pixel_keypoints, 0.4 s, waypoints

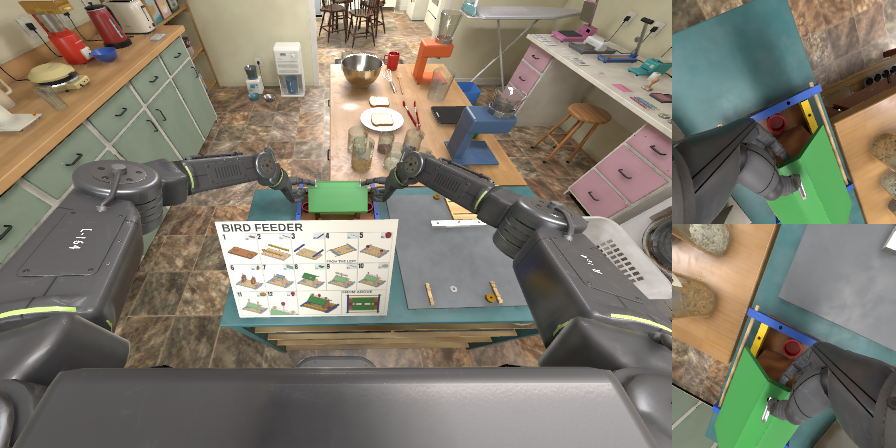R 99 -121 747, -89 -7 45, 34 56 76, 11, tips 13 22 104, 13 55 106, 5 37 62, -8 34 55, -18 33 50. L -87 -120 747, 88 -10 47, 34 -57 -75, 11, tips 13 -22 104, 13 -55 106, 6 -36 62, -8 -34 55, -18 -33 49. Base. Head 0 55. Camera 682, 0 -57 -82

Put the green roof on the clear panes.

R567444500528438495532450505t500501501i500499500m500500501r500500500l500500500 L435446498472441504471447494t500500501i500501500m500500500r500500500l500500501 B500500500
